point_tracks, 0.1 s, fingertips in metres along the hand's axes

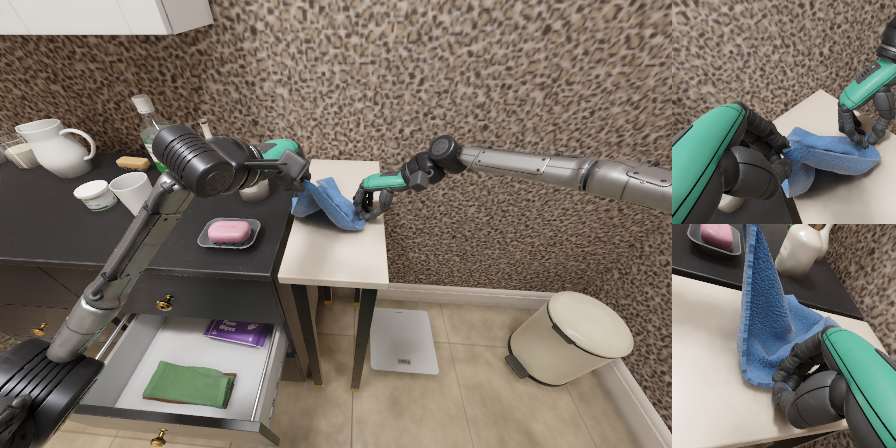R 74 -16 605, -20 77 61, -84 -46 30, 0, tips 17 46 119, 21 59 124, 4 59 124, -13 59 122, -27 61 110. L -64 -67 475, 26 46 85, -22 88 -42, 0, tips 14 -49 120, 20 -60 126, 5 -53 123, -13 -52 122, -28 -54 109. Base. Head 4 35. Camera 1273, -1 -72 -69
0: (381.8, 170.9, 0.533)
1: (369.8, 218.1, 0.602)
2: (362.5, 214.3, 0.609)
3 thumb: (0.017, 0.046, 0.119)
4 index: (0.021, 0.059, 0.124)
5 middle: (0.004, 0.059, 0.124)
6 ring: (-0.013, 0.059, 0.122)
7 little: (-0.027, 0.061, 0.110)
10: (270.5, 139.2, 0.373)
11: (299.3, 191.4, 0.471)
12: (302.2, 182.6, 0.479)
13 thumb: (0.014, -0.049, 0.120)
14 index: (0.020, -0.060, 0.126)
15 middle: (0.005, -0.053, 0.123)
16 ring: (-0.013, -0.052, 0.122)
17 little: (-0.028, -0.054, 0.109)
base: (0.000, 0.000, 0.000)
head: (0.069, 0.609)

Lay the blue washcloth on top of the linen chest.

0: (382.9, 171.9, 0.533)
1: (370.3, 218.7, 0.603)
2: (362.9, 214.8, 0.609)
3 thumb: (0.018, 0.061, 0.112)
4 index: (0.020, 0.045, 0.120)
5 middle: (0.004, 0.054, 0.122)
6 ring: (-0.013, 0.056, 0.122)
7 little: (-0.027, 0.058, 0.110)
10: (270.7, 139.2, 0.374)
11: (299.4, 191.5, 0.471)
12: (302.4, 182.5, 0.480)
13 thumb: (0.018, -0.065, 0.111)
14 index: (0.019, -0.041, 0.119)
15 middle: (0.004, -0.050, 0.122)
